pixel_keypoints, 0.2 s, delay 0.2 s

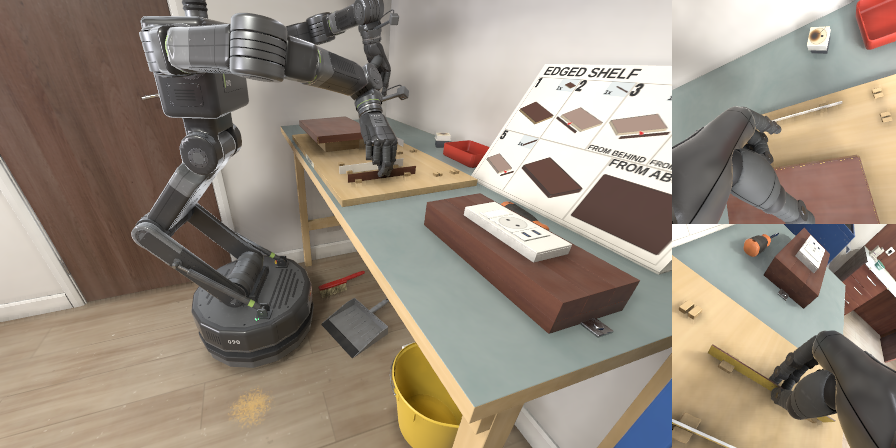R 119 -136 758, 3 87 49, 28 46 -84, 0, tips 15 39 124, 25 52 126, 6 53 125, -10 40 62, -21 39 56. L 121 -442 992, -31 92 23, -74 -8 -67, 71, tips 15 13 123, 16 -104 124, 6 -43 74, -10 -40 66, -21 -39 60. Base. Camera 1147, -3 -87 -49

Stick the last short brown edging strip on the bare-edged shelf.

R548340493t501511496i498493497m500496498r500500496l500500498 L548243500527293504543307497t500492501i499508501m501500501r500500500l500500500 B500500500
